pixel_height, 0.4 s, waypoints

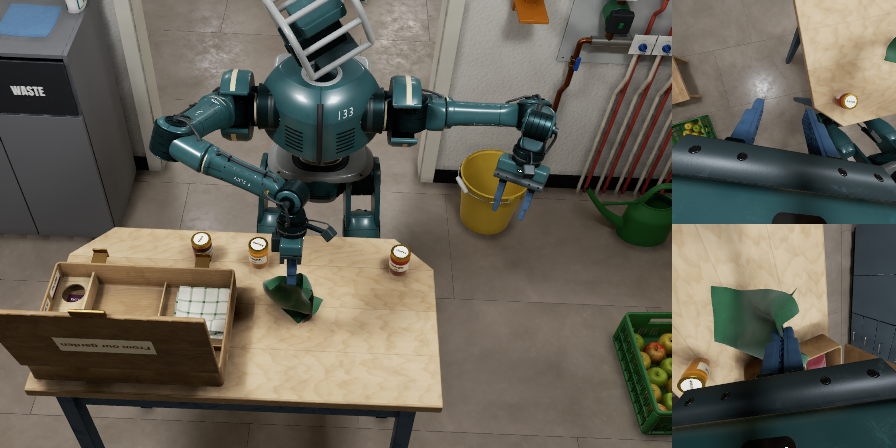R -57 1387 1044, -1 95 -32, -3 -32 -95, 2. L 436 1285 1175, -17 93 -34, -90 0 45, 50. Base. Camera 1586, 2 75 66, 100 -3 0

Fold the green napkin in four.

R288291179494500501498 L508209301501500500500 B500500500
